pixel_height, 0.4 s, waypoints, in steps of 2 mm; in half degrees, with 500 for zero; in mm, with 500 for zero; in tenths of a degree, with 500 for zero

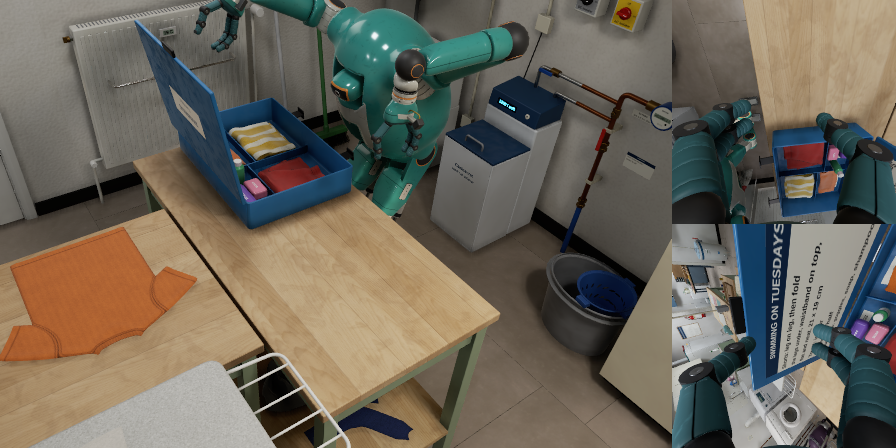R -311 660 1539, -51 67 -54, 46 74 49, 63, tips 0 -41 145, 12 40 146, -12 39 146. L 182 843 1301, -7 100 -4, -88 -8 -46, 72, tips 0 45 145, 12 -44 146, -12 -44 147. Base. Camera 1925, 3 64 77, 100 -4 0

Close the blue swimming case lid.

R183040636504497497502t500499500i500501500m500501500 L392150541500500500501i500500500m500500500 B500500500
